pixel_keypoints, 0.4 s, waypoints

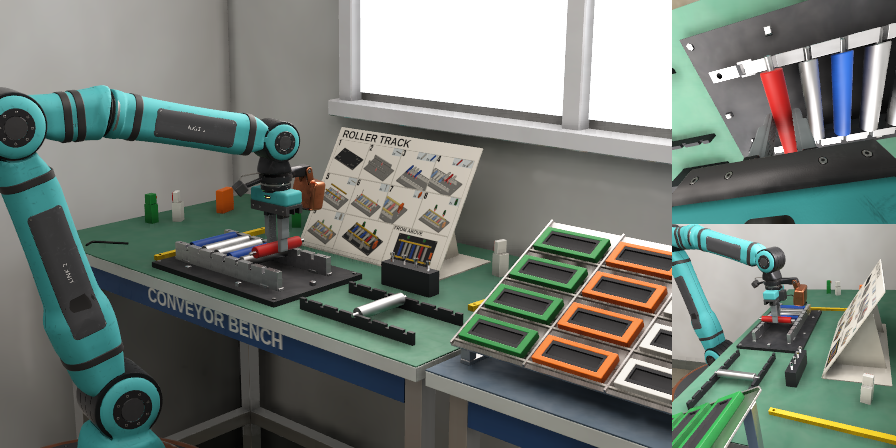R -124 43 2244, 1 97 25, -71 -17 68, 24. Base. Camera 1508, -1 -97 -25

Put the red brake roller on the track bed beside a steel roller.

R439446501444531505437528498 B500500500
